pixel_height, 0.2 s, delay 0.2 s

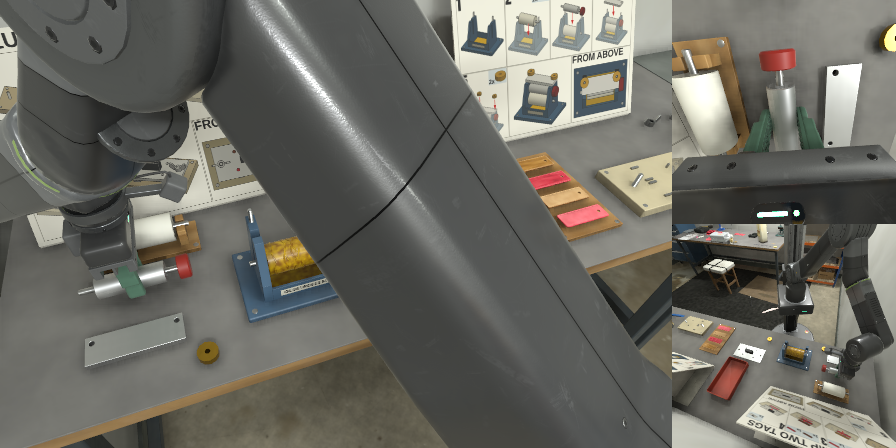R -257 496 367, 1 100 0, 34 0 -94, 29. Base. Camera 535, 2 72 69, 100 -2 0

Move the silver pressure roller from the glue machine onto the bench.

R136282025500500500471 B500500500
